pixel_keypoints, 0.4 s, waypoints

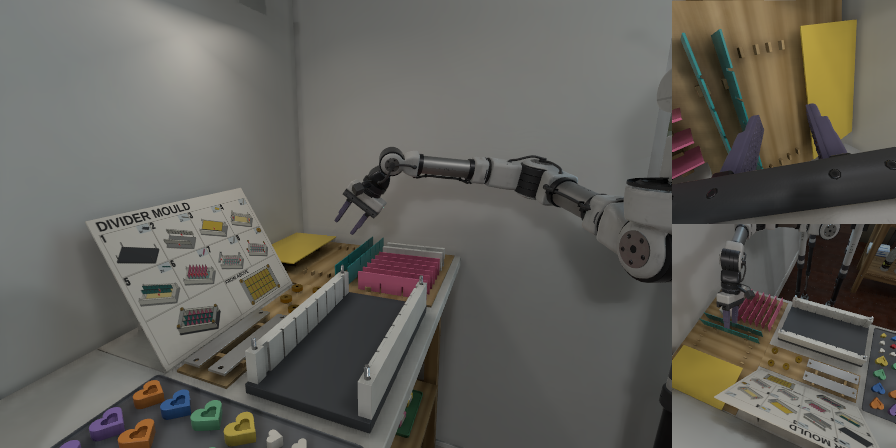R 30 1 1061, -53 74 41, -77 -62 13, 47. Base. Camera 397, -3 -97 -24

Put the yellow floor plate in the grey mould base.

R527474568506520572493495569
